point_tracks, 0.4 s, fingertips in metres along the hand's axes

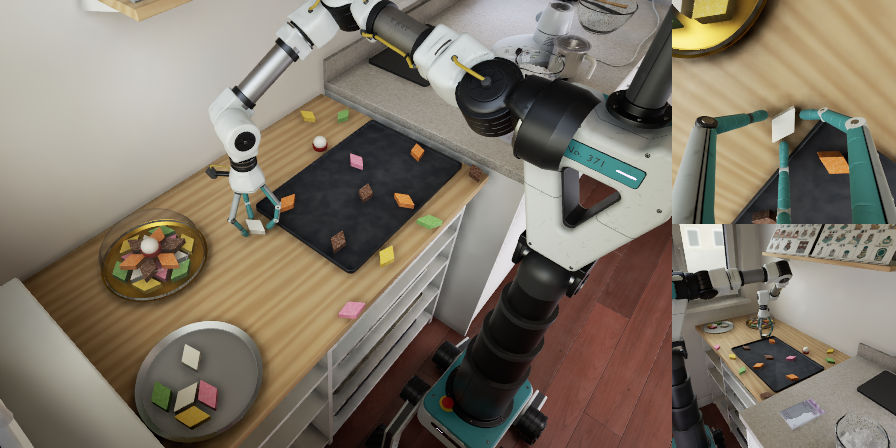R -208 1 1208, 0 67 74, 58 -61 55, 56, tips 0 -35 199, 30 17 200, -30 17 199. Base. Camera 915, 0 -67 -74
0: (248.1, 189.8, 1.118)
1: (244.3, 232.5, 1.187)
2: (264.1, 214.6, 1.228)
3 thumb: (0.000, -0.035, 0.199)
4 index: (0.030, 0.017, 0.200)
5 middle: (-0.030, 0.017, 0.199)
base: (0.000, 0.000, 0.000)

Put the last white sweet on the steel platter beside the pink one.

0: (248.2, 190.0, 1.118)
1: (245.8, 231.3, 1.190)
2: (262.8, 216.0, 1.226)
3 thumb: (0.000, -0.030, 0.199)
4 index: (0.025, 0.014, 0.200)
5 middle: (-0.026, 0.015, 0.199)
base: (0.000, 0.000, 0.001)
